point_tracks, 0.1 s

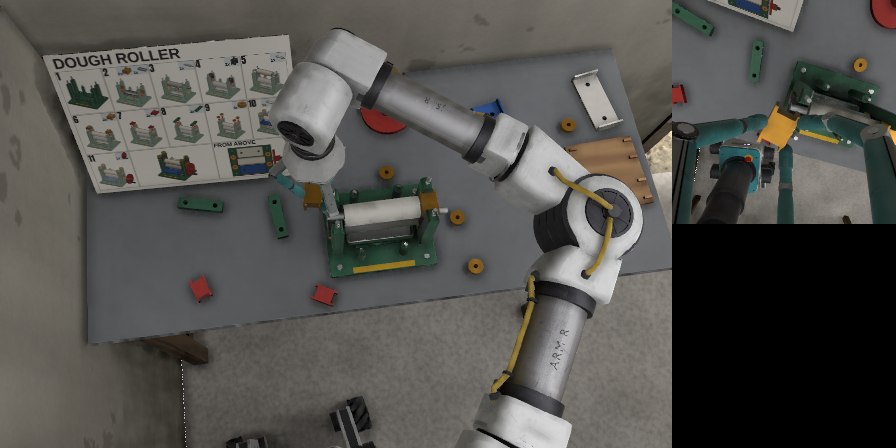R -29 -48 1003, 1 30 95, 100 9 -4, 31, tips 0 -25 200, 19 10 200, -16 12 200. Base. Camera 1179, 0 -31 -95
0: (313.8, 164.6, 0.888)
1: (300.8, 191.9, 1.003)
2: (332.6, 194.9, 1.002)
3: (0.000, -0.025, 0.200)
4: (0.019, 0.010, 0.200)
5: (-0.016, 0.012, 0.200)
base: (0.000, 0.000, 0.000)

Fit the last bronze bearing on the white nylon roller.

0: (337.2, 168.7, 0.913)
1: (326.5, 197.5, 1.027)
2: (348.7, 195.2, 1.028)
3: (0.000, -0.004, 0.194)
4: (0.013, -0.005, 0.196)
5: (-0.011, -0.004, 0.196)
